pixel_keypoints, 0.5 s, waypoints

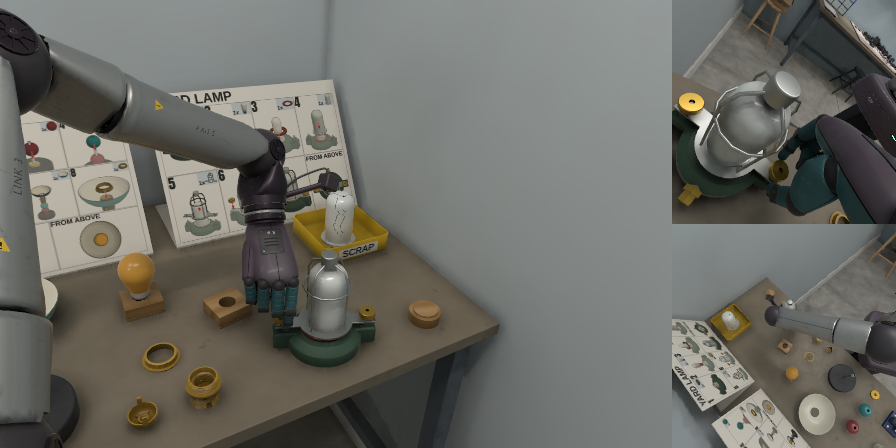R -81 132 747, -6 86 50, 26 50 -83, 17, tips 15 24 125, 17 69 126, 6 45 70, -10 42 61, -22 41 56. Camera 558, 6 -86 -50

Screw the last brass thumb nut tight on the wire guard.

R446529500444623490446636509t490516499i509485498m500500499l501500499
